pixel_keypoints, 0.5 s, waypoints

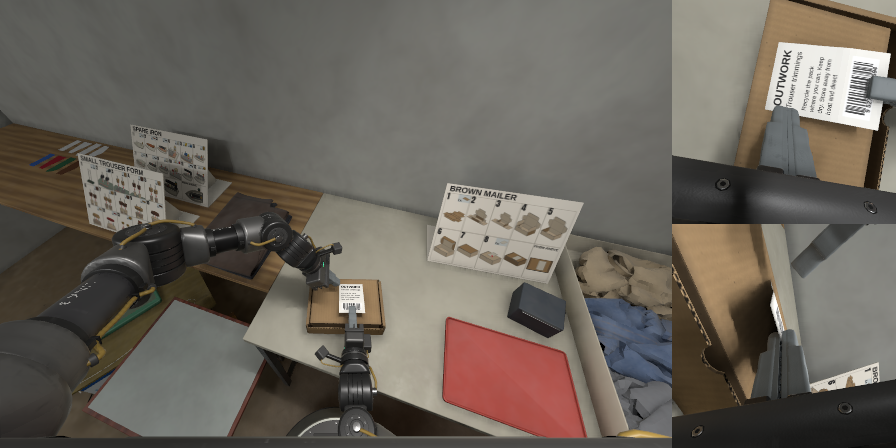R 47 256 736, 2 -59 81, 0 -81 -59, 0. L -1 179 780, 51 56 66, -1 77 -64, 0. Base. Head 0 48. Camera 1619, 0 -67 -74

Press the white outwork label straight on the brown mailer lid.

R517697512515638511515633511 L494567529514598523513586530 B500500500
